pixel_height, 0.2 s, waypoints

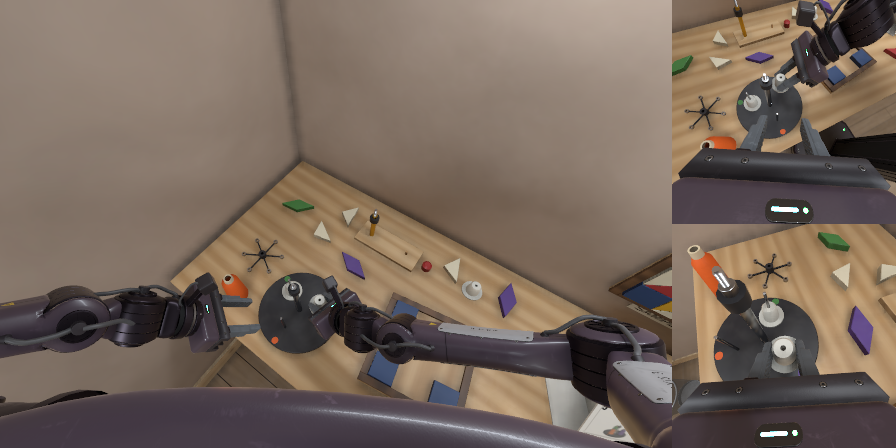R -39 748 281, -43 73 53, 77 0 63, 32. L -174 618 205, 58 77 27, 41 0 -91, 47. Base. Camera 830, 0 82 57, 100 0 0

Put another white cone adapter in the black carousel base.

R319306053500500500468 L248314212500500500500 B500500500
